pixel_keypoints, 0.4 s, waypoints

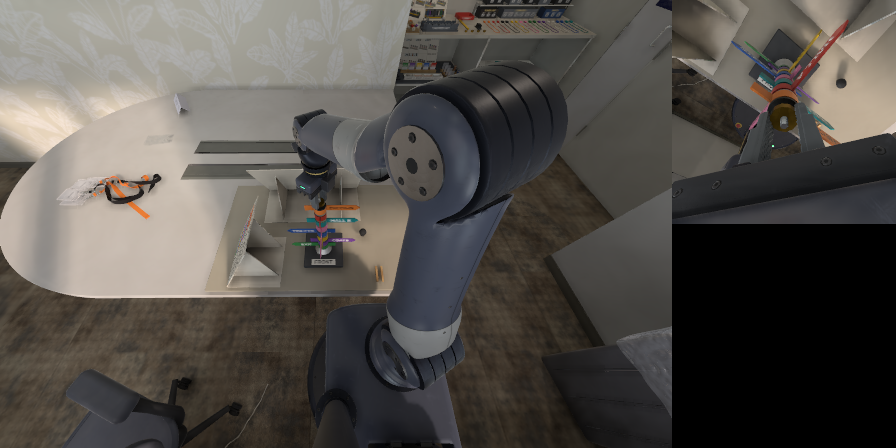R -48 -67 641, -1 54 84, 57 -69 45, 27. Base. Head 0 56. Camera 818, 0 -56 -83

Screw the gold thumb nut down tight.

R480417500475475495489454505 B500500500
